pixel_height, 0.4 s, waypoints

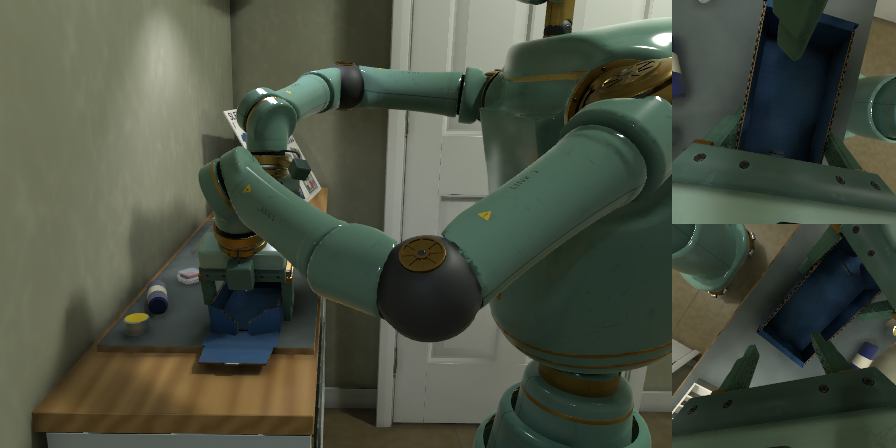R -105 271 822, 0 99 -13, -58 -11 -81, 74. L -117 324 717, 1 94 35, 100 0 -2, 95. Base. Camera 349, 0 26 96, 100 -1 0

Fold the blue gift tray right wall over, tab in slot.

R263250079494528496516 L250312019499500500494 B500500500
